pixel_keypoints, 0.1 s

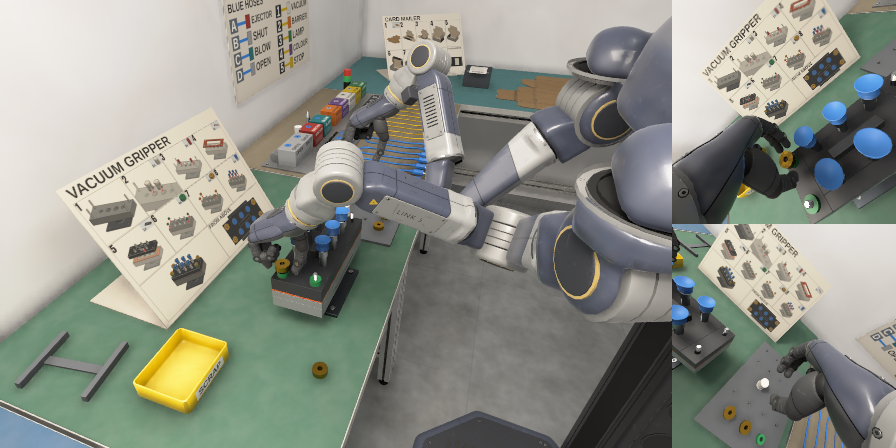R 66 -154 947, -1 82 57, -98 -12 16, 32, tips 15 23 124, 24 70 125, 7 70 126, -10 40 66, -21 39 60. L -92 67 730, 0 82 57, 90 25 -35, 35, tips 15 -21 124, 23 -72 125, 6 -72 125, -10 -40 66, -21 -39 59. Base. Camera 1411, 0 -82 -57

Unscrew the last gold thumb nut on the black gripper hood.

R531319500538398501518395500t499501500i500500500m500500500r500500500l500500500 L441469501454568492438546509t500500500i501499500m500500500r500500500l500500500 B500500500
